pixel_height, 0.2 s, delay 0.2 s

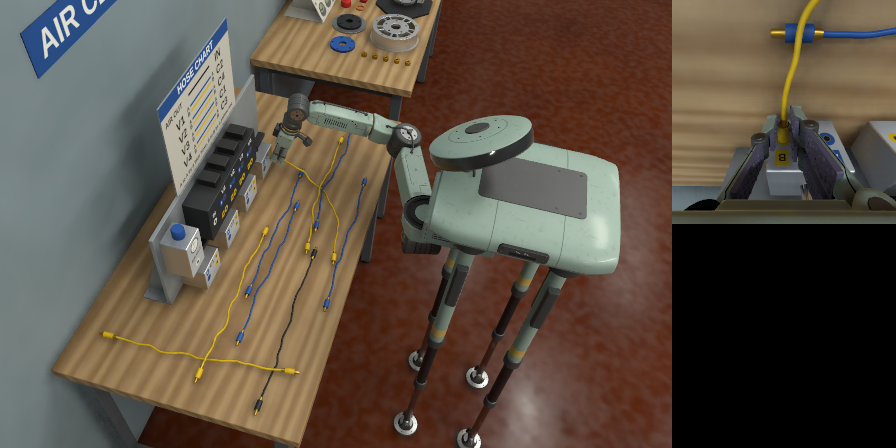R -136 1478 1544, -28 96 8, -26 0 -96, 14. Base. Camera 1528, 3 76 64, 100 -4 0

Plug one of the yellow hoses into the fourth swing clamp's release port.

R277155051500500499486 B500500500
